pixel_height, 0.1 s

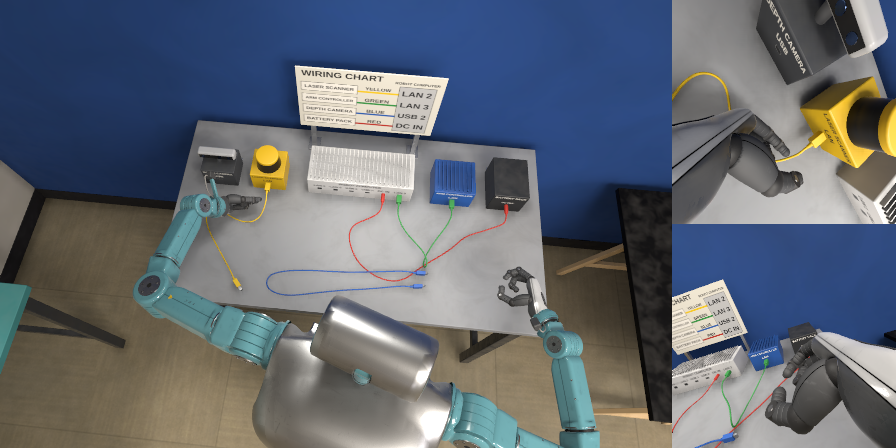R 452 1253 374, -74 50 44, 49 -4 87, 8, tips 18 30 106, 18 64 108, 7 43 74. L -245 1361 672, 92 30 26, 37 -89 -26, 15, tips 15 -26 124, 15 -68 125, 6 -43 73. Base. Camera 1434, 1 92 40, 100 -1 0

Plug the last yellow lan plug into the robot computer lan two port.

R499281181500500500501t500500500i500500500m500500500 L254204083515529510499t500500500i500501500m500500501 B500500500
